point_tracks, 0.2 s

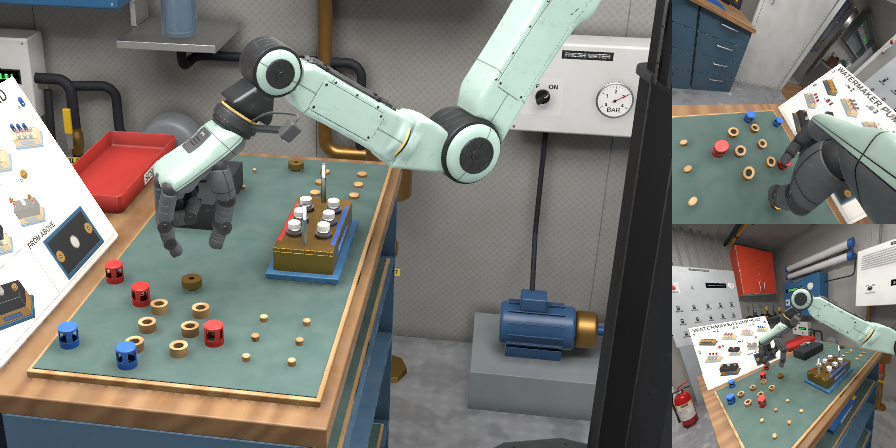R -194 24 1373, -1 90 43, -91 17 -38, 22, tips 19 28 149, 20 85 150, 8 52 89, -13 48 80. Base. Camera 720, 1 -90 -43
0: (190.0, 159.5, 1.322)
1: (209.0, 237.6, 1.381)
2: (179.9, 242.9, 1.365)
3: (0.019, 0.028, 0.149)
4: (0.020, 0.085, 0.150)
5: (0.008, 0.052, 0.089)
6: (-0.013, 0.048, 0.080)
base: (0.000, 0.000, 0.000)

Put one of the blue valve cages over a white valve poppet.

0: (166.8, 175.2, 1.286)
1: (185.8, 255.2, 1.344)
2: (155.7, 260.6, 1.328)
4: (0.020, 0.084, 0.150)
